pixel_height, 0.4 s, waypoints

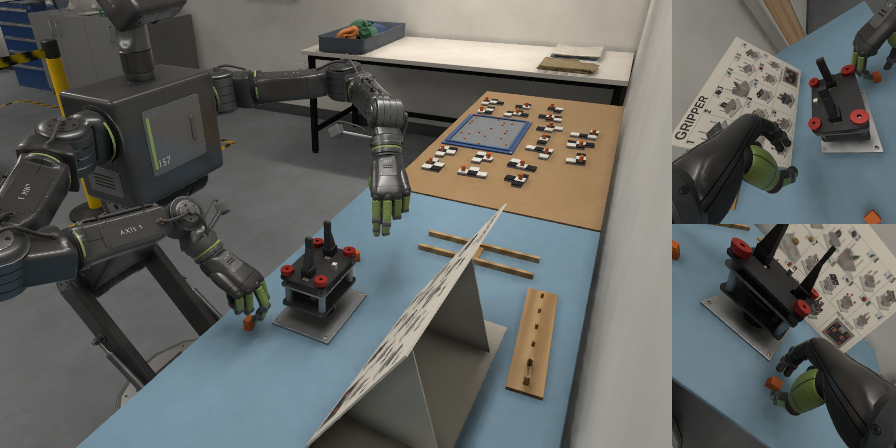R -184 631 769, 0 100 0, 93 0 -37, 27, tips 15 26 125, 24 68 126, 7 68 126, -10 40 66, -21 39 59. L 81 513 892, 0 100 0, 0 0 100, 30, tips 15 -24 124, 23 -69 125, 7 -69 125, -10 -40 66, -22 -39 60. Base. Camera 673, -1 50 87, 100 2 0

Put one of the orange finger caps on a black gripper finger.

R247316026500498500499t500503500i500497500m500497500l500500499 L379223160500500500499t500500500i500501500m500500500r500500499l500500500 B500500500
